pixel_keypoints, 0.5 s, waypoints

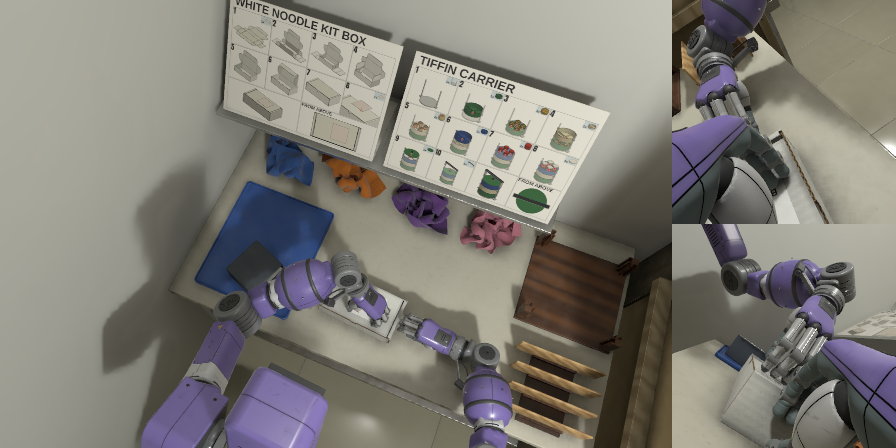R 193 297 1495, -58 -2 82, -65 -60 -47, 21, tips 15 29 124, 21 64 125, 4 64 125, -12 64 122. L 72 248 1471, -19 40 90, -88 -48 2, 58, tips 15 -9 124, 21 -84 126, 4 -81 125, -13 -84 122. Base. Camera 2332, -1 -39 -92

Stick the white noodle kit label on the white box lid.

R600671500572663499565654502t500500500m500500500r500499500 L529590506505598505532621505t500500500i501500500m500496501r500498500 B500500500
